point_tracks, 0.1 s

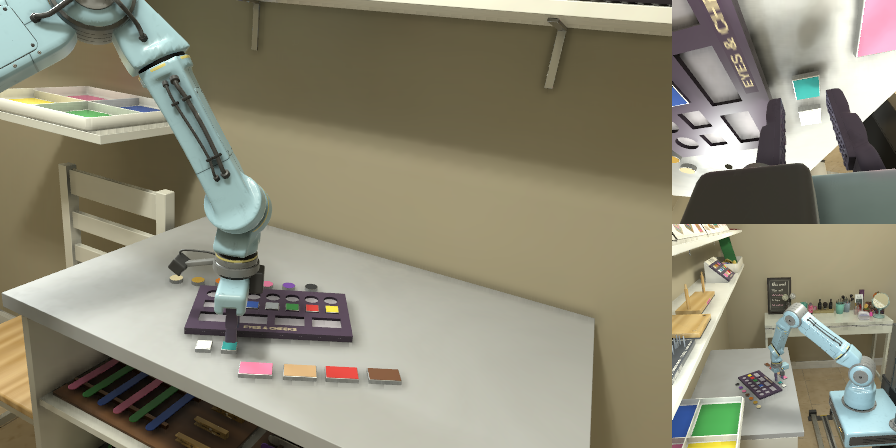R -162 154 824, -10 94 34, 7 34 -94, 33. Camera 478, 10 -94 -34
0: (236.0, 250.8, 0.784)
1: (234.7, 311.7, 0.849)
2: (231.0, 329.1, 0.799)

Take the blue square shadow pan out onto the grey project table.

0: (242.9, 238.1, 0.812)
1: (241.2, 298.0, 0.877)
2: (237.9, 313.9, 0.828)
